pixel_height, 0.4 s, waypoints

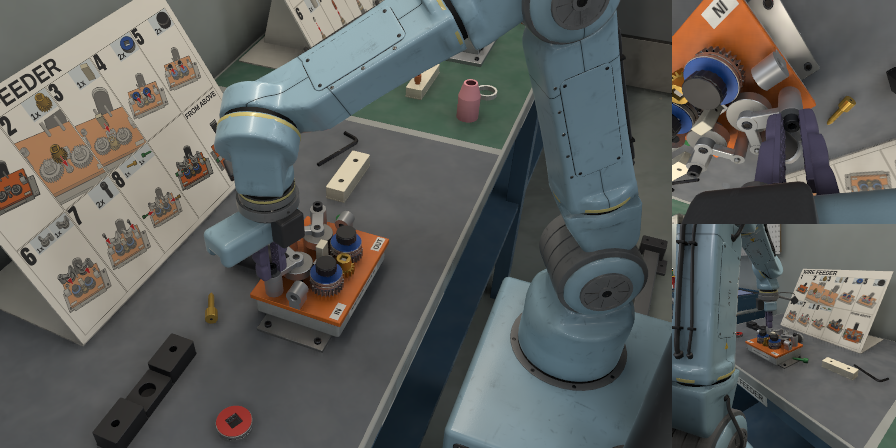R -89 613 630, 0 100 0, -73 0 -68, 12. Camera 698, -2 66 75, 100 3 0

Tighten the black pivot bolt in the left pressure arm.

R274264085500586500488
